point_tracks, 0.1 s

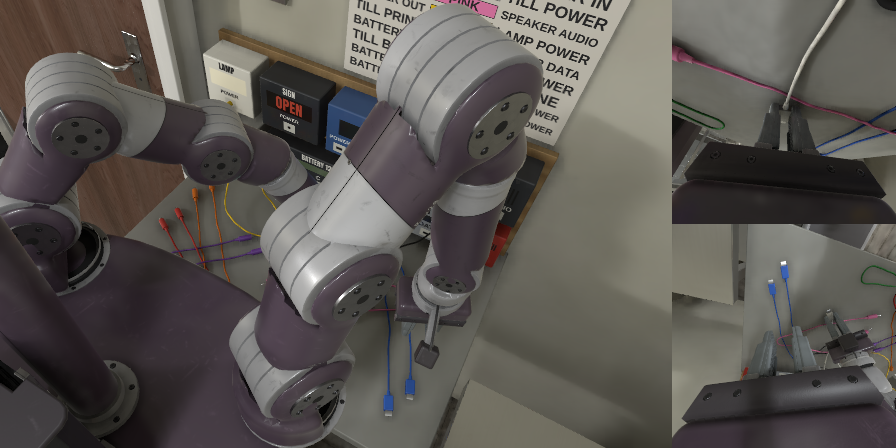R 125 155 773, -5 51 86, -100 -9 -1, 25. L -15 183 982, 2 87 49, 97 -14 20, 16. Base. Camera 896, 6 -63 -78
0: (434.5, 293.7, 0.670)
1: (431.5, 326.1, 0.773)
2: (402.4, 323.5, 0.773)
10: (325.0, 266.1, 0.923)
11: (336.1, 315.9, 0.986)
12: (318.1, 319.2, 0.979)
base: (0.000, 0.000, 0.000)

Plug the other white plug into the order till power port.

0: (434.7, 293.6, 0.671)
1: (431.7, 326.0, 0.774)
2: (402.6, 323.4, 0.773)
10: (324.9, 265.0, 0.919)
11: (332.1, 315.7, 0.981)
12: (322.0, 317.5, 0.977)
